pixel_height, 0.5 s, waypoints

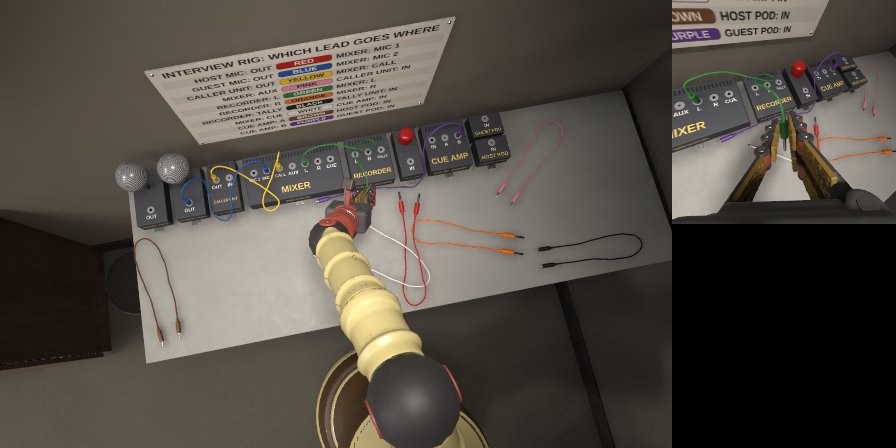R 68 1122 314, 31 77 55, 95 -25 -18, 12. Base. Camera 1294, -1 98 21, 100 1 0

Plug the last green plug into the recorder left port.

R357160158566482493488 B500500500
